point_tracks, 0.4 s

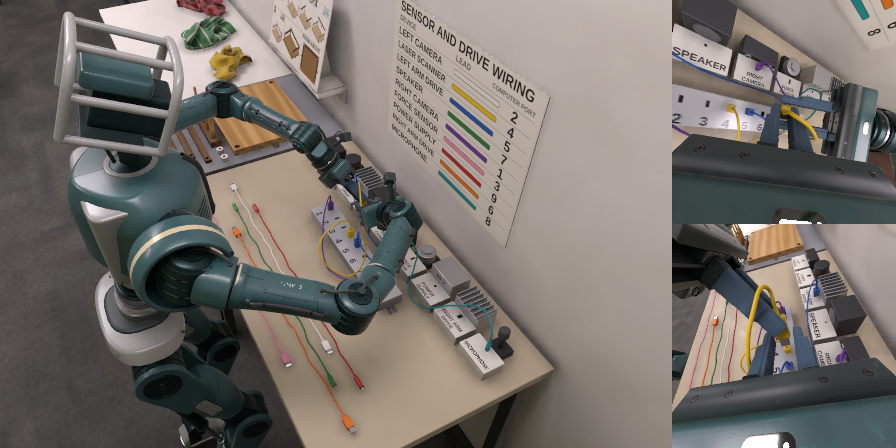R 75 -47 1461, -40 -17 90, 89 -31 34, 25. L 61 -71 1456, 64 65 41, 40 18 -90, 12. Base. Camera 1167, 0 -72 -70
0: (386.2, 211.7, 1.352)
1: (356.2, 207.4, 1.453)
2: (371.4, 202.1, 1.468)
10: (329.0, 163.1, 1.407)
11: (361.6, 196.3, 1.442)
12: (356.2, 194.6, 1.471)
base: (0.000, 0.000, 0.000)

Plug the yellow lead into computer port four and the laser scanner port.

0: (389.9, 216.9, 1.304)
1: (360.2, 218.3, 1.408)
2: (375.6, 212.8, 1.423)
10: (325.9, 149.9, 1.422)
11: (356.4, 182.7, 1.467)
12: (353.0, 181.4, 1.485)
